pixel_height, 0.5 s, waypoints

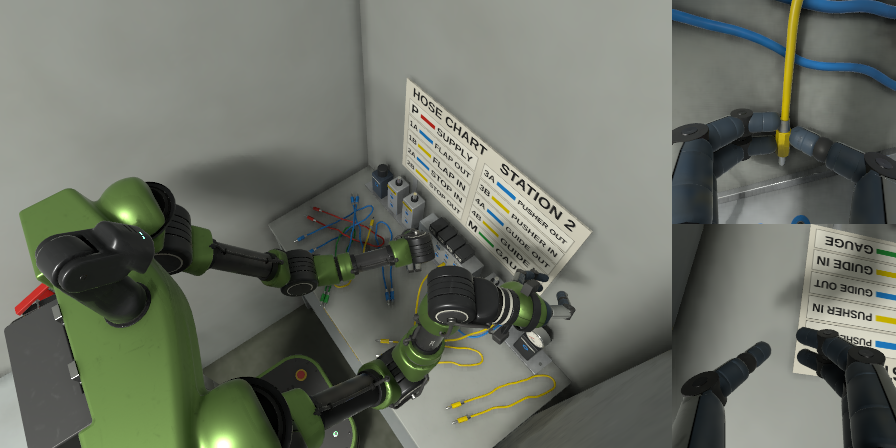R 317 763 306, 69 57 45, -65 21 73, 24, tips 0 -21 145, 12 20 147, -12 20 147. L 118 1274 630, 0 100 0, -14 0 99, 7, tips 0 13 128, 12 -11 130, -12 -12 130. Base. Camera 1277, -8 85 52, 100 10 0

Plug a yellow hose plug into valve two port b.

R549289513500500500501t500500500i500500500m500500500 L409259011500500500493t500495497i500505498m500505498 B500500500
